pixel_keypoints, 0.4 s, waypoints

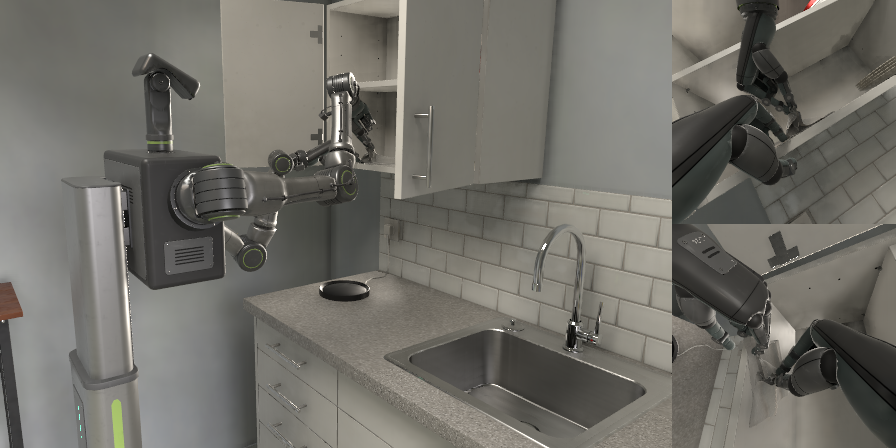R 108 -263 1779, 56 78 28, -14 -25 96, 0, tips 14 46 149, 20 59 149, 8 53 75, -12 51 66, -26 49 60. L 56 -197 1811, 81 47 35, -50 87 1, 17, tips 18 -32 148, 18 -82 149, 7 -52 88, -12 -48 79, -26 -47 71. Camera 1530, 0 -98 -20

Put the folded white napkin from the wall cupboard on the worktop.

R512336500t505518494i503484493m500500500r500500500l501500500 L484386497511418497515408497t500500500i500507499m500500500r499500500l501500500
